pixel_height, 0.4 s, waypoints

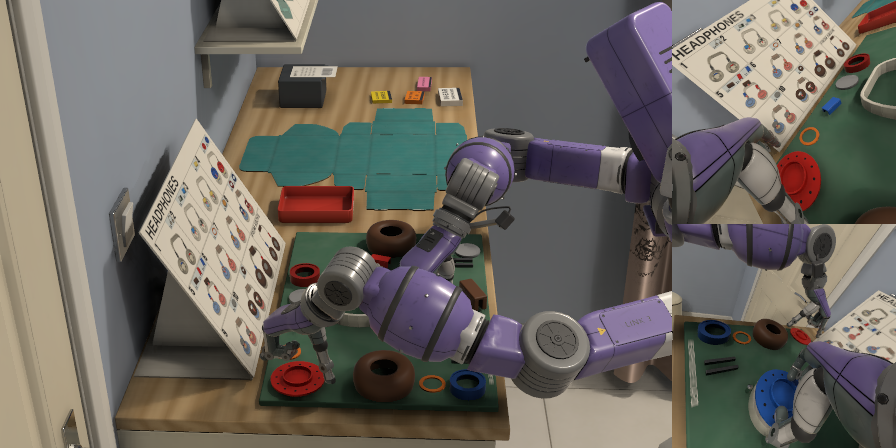R 125 944 1400, -1 99 -10, -81 -6 -58, 25, tips 16 20 106, 16 75 107, 6 45 63, -10 43 55. L -87 943 1261, 0 100 0, 86 0 -51, 72, tips 15 12 123, 15 -106 123, 7 -43 74, -10 -40 66. Base. Camera 988, -1 48 87, 100 3 0

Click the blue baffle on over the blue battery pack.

R427312041501501500485t500506498i501494498m500500500r500500500 L295364045500498500501t500500500i501500500m500500500r500500499 B500500500
